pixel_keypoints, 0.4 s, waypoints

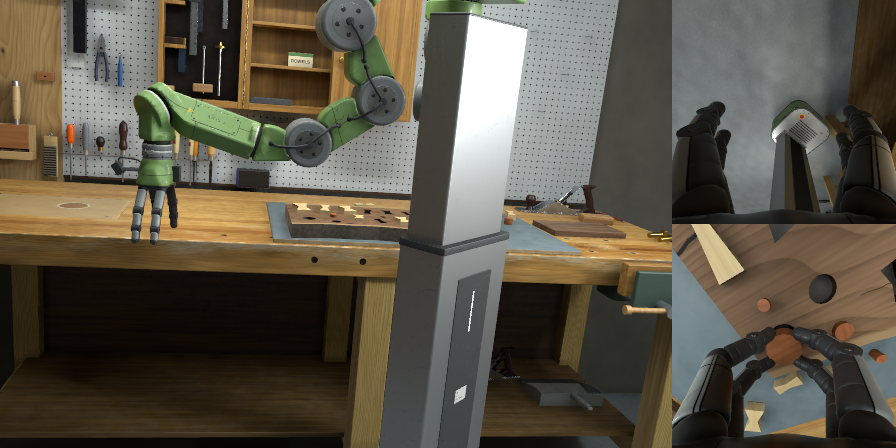R 371 -61 2067, -7 97 22, -94 -14 30, 17, tips 19 -16 146, 18 17 146, -18 18 146, -18 -18 146. L -374 11 1353, -8 97 21, 2 -21 98, 126, tips 18 74 147, 18 -74 147, -18 -74 147, -18 74 147. Base. Camera 1315, 8 -97 -22

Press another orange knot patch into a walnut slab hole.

R618420502618476503611475500t499509496i501489496m501488496r501511496 L321421500 B500500500
